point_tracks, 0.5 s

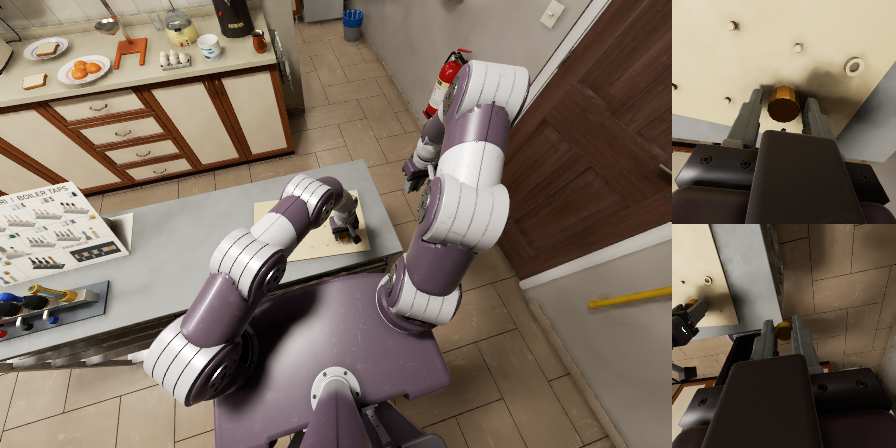R 249 -120 813, 0 46 89, 97 -23 12, 20. L 28 41 948, 0 47 88, 97 -23 12, 47. Base. Camera 1713, 0 -46 -89
0: (423.0, 161.0, 0.707)
1: (405.6, 187.4, 0.811)
2: (417.0, 184.9, 0.816)
10: (343.2, 218.6, 0.842)
11: (350.8, 231.8, 0.952)
12: (333.9, 235.9, 0.944)
base: (0.000, 0.000, 0.000)

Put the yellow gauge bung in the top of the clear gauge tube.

0: (423.0, 161.1, 0.707)
1: (406.0, 187.4, 0.811)
2: (416.7, 185.0, 0.815)
10: (343.1, 220.0, 0.849)
11: (350.6, 232.7, 0.959)
12: (333.8, 236.8, 0.951)
